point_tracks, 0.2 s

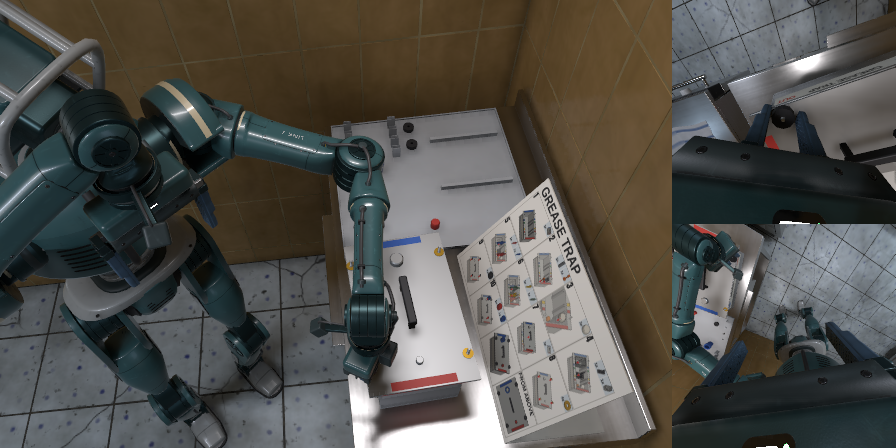R -208 28 704, 7 56 83, -72 60 -34, 110. L 62 256 1012, 7 57 82, 44 -76 49, 35. Base. Camera 1144, -7 -56 -83
0: (134.2, 186.5, 0.605)
1: (210.7, 214.2, 0.726)
2: (125.5, 277.8, 0.682)
10: (368.2, 338.2, 0.913)
11: (375.6, 351.3, 1.025)
12: (363.2, 378.1, 0.999)
base: (0.000, 0.000, 0.000)

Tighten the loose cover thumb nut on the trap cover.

0: (134.2, 186.5, 0.605)
1: (210.8, 214.2, 0.726)
2: (125.5, 277.7, 0.682)
10: (367.9, 338.2, 0.913)
11: (368.6, 350.2, 1.028)
12: (370.3, 379.6, 0.996)
